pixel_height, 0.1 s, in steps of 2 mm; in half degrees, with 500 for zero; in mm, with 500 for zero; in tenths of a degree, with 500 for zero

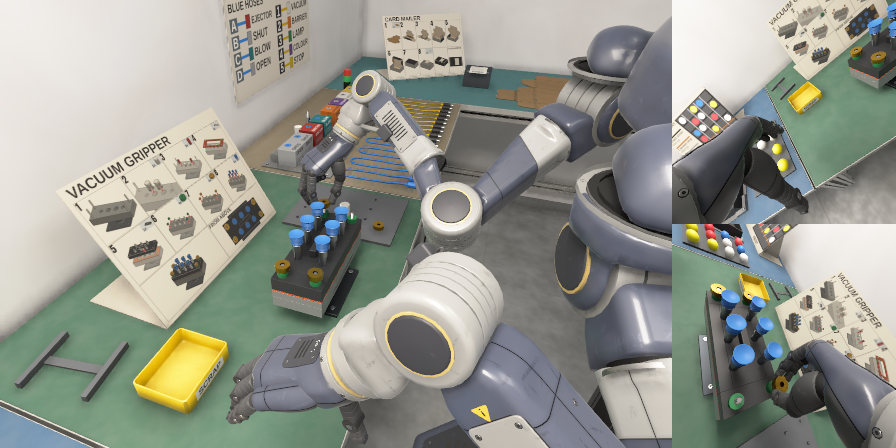R -24 464 747, -1 100 0, -91 0 -42, 17, tips 16 29 124, 23 61 125, 6 63 126, -10 42 57, -22 42 51. L -30 411 248, 0 100 0, 92 0 -40, 96, tips 15 12 123, 21 -106 124, 4 -106 125, -13 -107 122, -28 -104 102. Base. Camera 1411, 0 57 82, 100 0 0

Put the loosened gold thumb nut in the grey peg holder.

R323197477500501500485t500519494i499491497m500489495r500500500l501499500 L305410500 B500500500
